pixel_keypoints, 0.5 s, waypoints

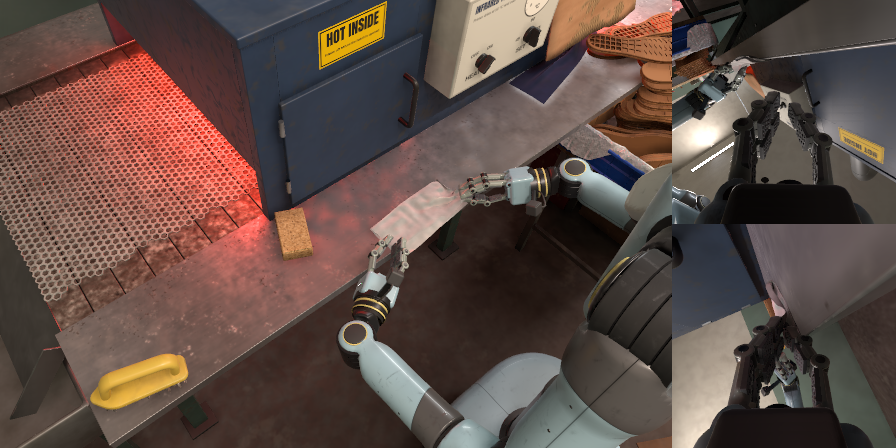R 280 -65 1180, -97 14 20, 23 78 58, 3. L 113 37 1058, 33 -74 58, -87 -47 -12, 11. Camera 934, 0 -59 -81

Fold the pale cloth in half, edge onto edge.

R681442500625446498626463502 L528577498550508503561529506
